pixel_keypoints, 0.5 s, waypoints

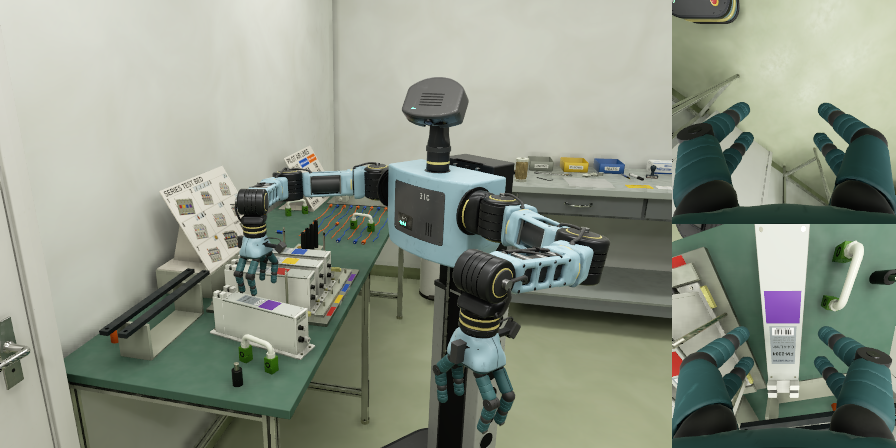R -204 155 1375, 1 95 30, -47 27 -84, 69, tips 19 -43 131, 19 43 131, -19 43 131, -19 -43 131. L 213 287 830, -1 96 29, 53 25 -81, 69, tips 19 42 131, 19 -43 131, -19 -43 131, -19 42 131. Base. Camera 725, -1 -95 -30

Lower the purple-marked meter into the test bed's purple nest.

R420546512434598515411620508t500494500i500506500m500506500r500494500 L639667500655793498611746502t500501499i500500500m500500500r500500500 B500500500
